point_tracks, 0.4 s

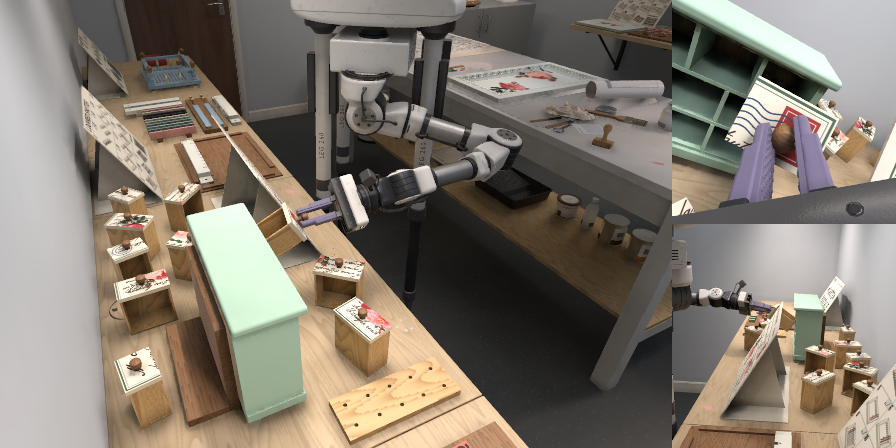R -65 -14 942, -93 30 -21, -34 -92 19, 16. Base. Camera 718, 0 -83 -55
0: (357.3, 199.6, 0.967)
1: (306.4, 224.5, 0.939)
2: (300.7, 208.3, 0.946)
base: (0.000, 0.000, 0.000)

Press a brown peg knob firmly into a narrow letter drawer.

0: (349.5, 207.2, 0.994)
1: (299.1, 225.3, 0.952)
2: (296.1, 216.4, 0.956)
